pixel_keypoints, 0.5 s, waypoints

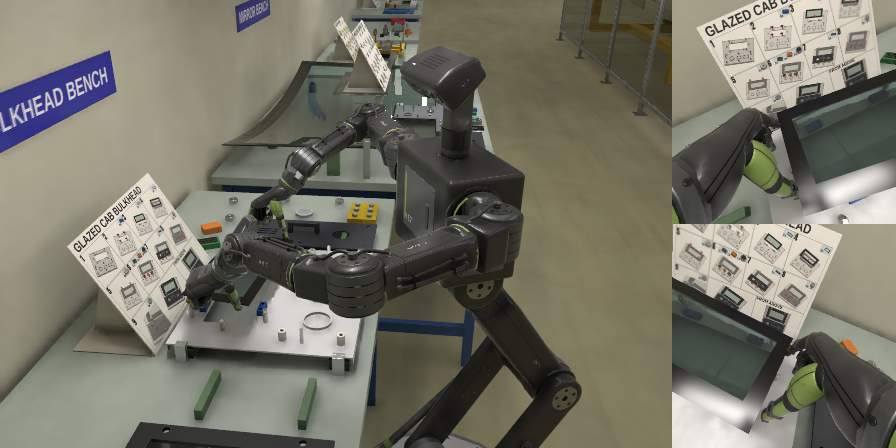R -189 29 1651, -3 99 10, -99 -5 16, 64, tips 15 -10 124, 15 95 126, 7 43 74, -10 41 66, -21 40 59. L -266 169 1362, 7 71 70, 99 6 -16, 67, tips 7 8 123, 15 -105 124, 6 -43 74, -10 -40 66, -22 -39 60. Base. Camera 846, -1 -90 -43

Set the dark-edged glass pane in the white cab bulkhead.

R426454500440522501412522497t500501500i507494501m500500500r500500499l500500499 L371565505400619508365616504t517499501i501496498m500500501r500500501l500500501
